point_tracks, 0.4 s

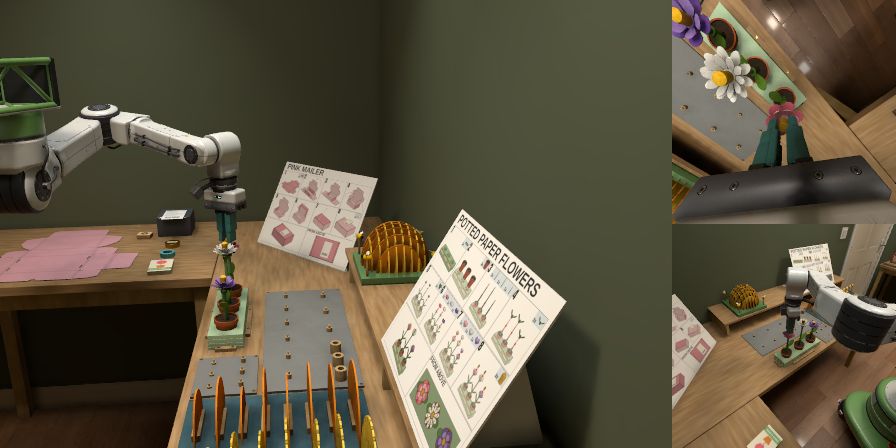R -275 31 1524, 1 96 29, -89 -12 45, 13. Base. Camera 1445, -1 -96 -29
0: (223.4, 188.9, 1.490)
1: (231.9, 235.9, 1.517)
2: (221.4, 234.3, 1.531)
base: (0.000, 0.000, 0.000)

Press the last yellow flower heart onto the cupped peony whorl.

0: (223.7, 191.5, 1.492)
1: (231.2, 238.3, 1.520)
2: (222.6, 236.9, 1.532)
